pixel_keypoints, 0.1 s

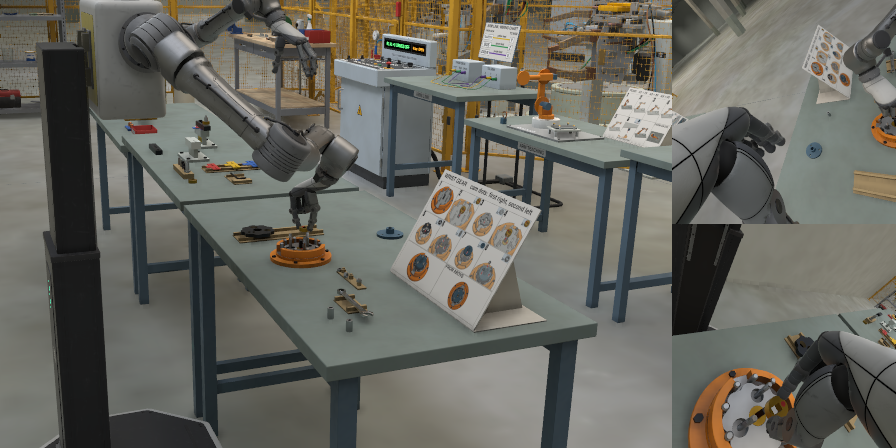R -87 2 2298, -2 96 29, -79 -19 58, 11, tips 15 30 134, 17 68 136, 7 47 72, -11 44 64. L -134 -457 2548, -2 96 28, -89 -15 43, 104, tips 9 10 133, 25 -112 135, 6 -113 135, -11 -113 131. Base. Camera 743, 2 -96 -28

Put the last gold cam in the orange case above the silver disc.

R464439504466504506460502503t500507498i501494499m500501499r500501499 L455209500 B500500500
